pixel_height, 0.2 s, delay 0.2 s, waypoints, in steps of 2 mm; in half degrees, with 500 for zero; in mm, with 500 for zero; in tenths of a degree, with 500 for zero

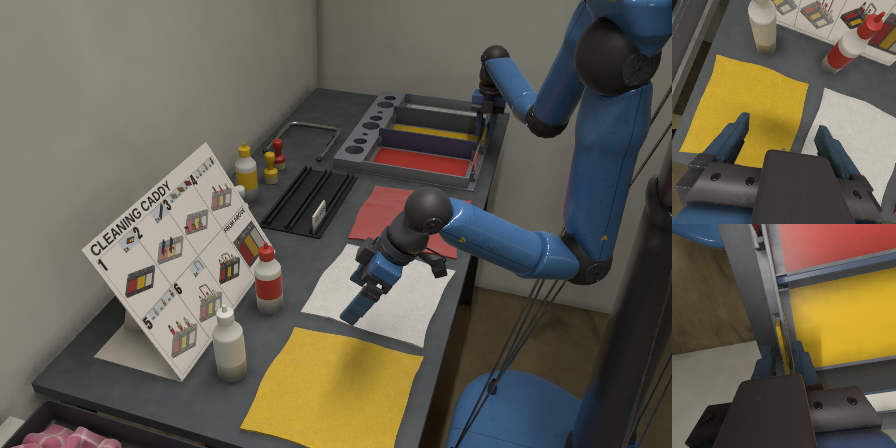R 444 830 1725, 0 100 0, -94 0 33, 28. L 34 729 854, -49 86 9, 19 0 98, 94. Base. Camera 1708, 0 56 83, 100 0 0

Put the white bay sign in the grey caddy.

R483125450500500500500 L354296489500500500500 B500500500
